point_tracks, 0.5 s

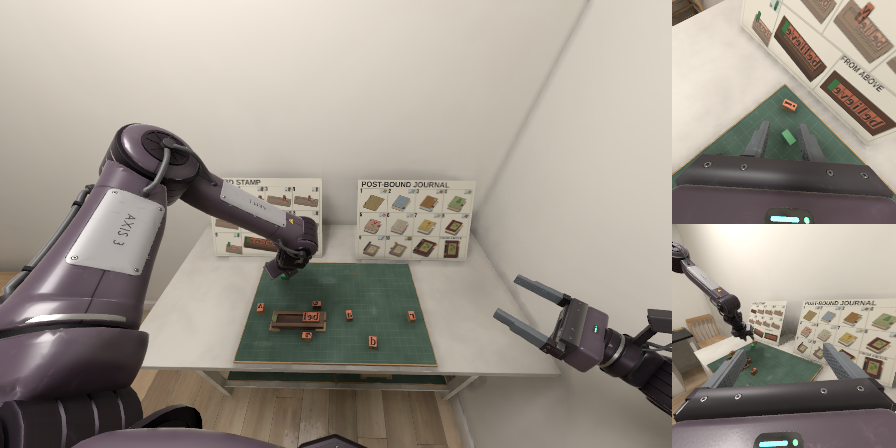R 348 145 440, -67 -42 61, 75 -40 54, 110. L -187 145 738, -39 33 86, 74 -44 51, 40. Base. Camera 1474, 0 -75 -66
0: (596.4, 342.4, 0.367)
1: (500.5, 317.1, 0.406)
2: (521.9, 279.0, 0.475)
10: (285.6, 260.0, 0.635)
11: (285.9, 262.1, 0.754)
12: (270.1, 271.9, 0.723)
base: (0.000, 0.000, 0.000)

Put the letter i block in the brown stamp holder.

0: (596.2, 342.5, 0.366)
1: (500.2, 317.2, 0.405)
2: (521.7, 279.0, 0.475)
10: (268.7, 253.0, 0.671)
11: (280.2, 254.8, 0.792)
12: (262.9, 259.3, 0.777)
